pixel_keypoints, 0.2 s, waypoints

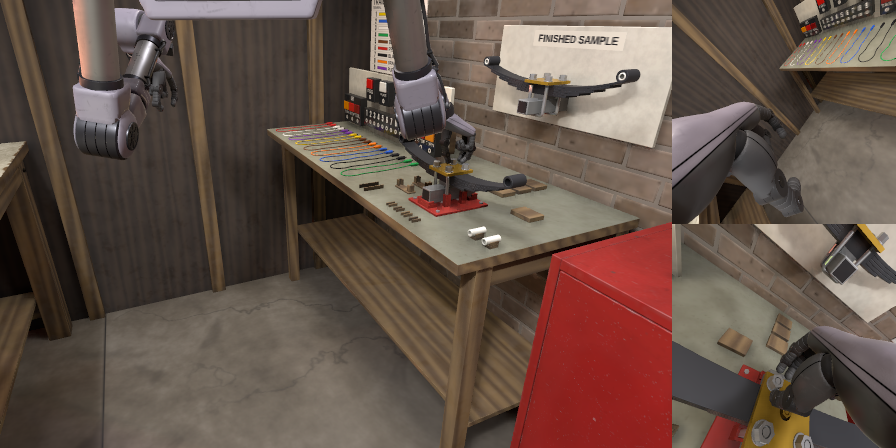R 341 -188 1295, 1 91 41, 96 -12 24, 24, tips 15 27 124, 22 67 125, 5 66 126, -11 40 66, -27 38 59. L -448 -308 1187, 1 91 42, 0 42 -91, 38, tips 15 -10 115, 24 -82 117, 5 -43 74, -11 -40 66, -27 -38 59. Base. Camera 1353, -1 -91 -41

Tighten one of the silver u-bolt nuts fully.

R621338501613402498621399504t500500500i500501500m500500500r500501500l500500500 L322252500326328503333322497t500500500i500500500m500500500r500500500l500500500 B500500500
